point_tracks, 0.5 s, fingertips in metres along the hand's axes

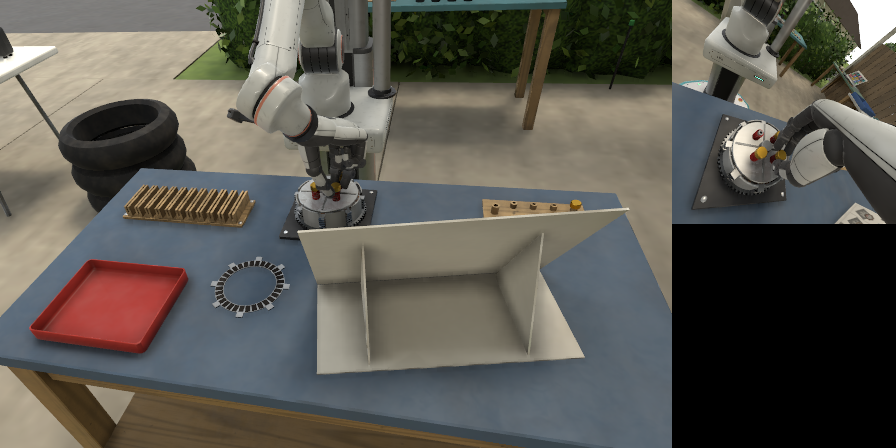R -4 -83 938, 15 75 64, 56 -60 57, 16, tips 20 48 176, 34 85 177, 8 86 177, -14 60 80, -31 60 72. Base. Camera 636, -7 -77 -64
0: (323.2, 132.2, 0.861)
1: (328.0, 187.9, 0.927)
2: (337.8, 178.3, 0.948)
3 thumb: (0.020, 0.048, 0.176)
4 index: (0.034, 0.085, 0.177)
5 middle: (0.008, 0.086, 0.177)
6 ring: (-0.014, 0.060, 0.080)
7 little: (-0.031, 0.060, 0.072)
base: (0.000, 0.000, 0.000)

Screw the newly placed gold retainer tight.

0: (324.7, 128.4, 0.847)
1: (334.3, 184.1, 0.915)
2: (332.3, 173.0, 0.943)
3 thumb: (0.021, 0.046, 0.176)
5 middle: (0.008, 0.086, 0.178)
6 ring: (-0.014, 0.058, 0.083)
7 little: (-0.030, 0.057, 0.076)
